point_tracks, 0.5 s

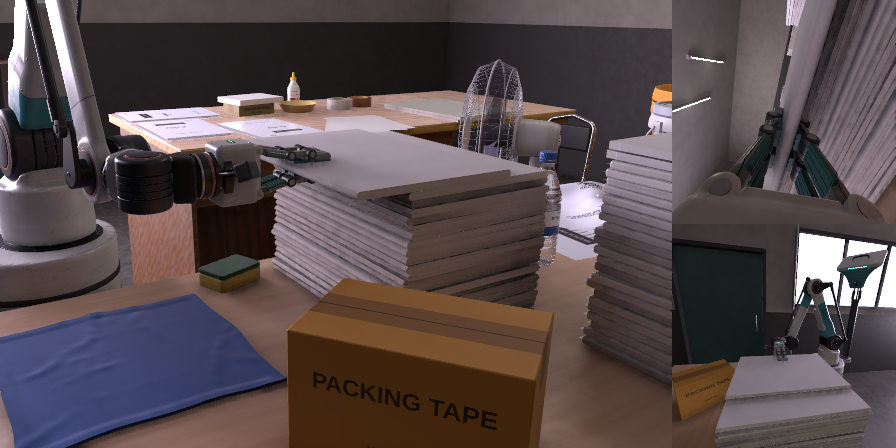R -36 -91 1013, 85 -15 50, -1 95 30, 11. Camera 1362, 1 -95 -30
0: (236.7, 170.6, 0.952)
1: (310.8, 151.8, 1.008)
2: (310.7, 172.1, 1.017)

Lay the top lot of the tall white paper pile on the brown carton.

0: (234.2, 155.1, 0.945)
1: (308.8, 139.1, 1.002)
2: (309.0, 152.4, 1.008)
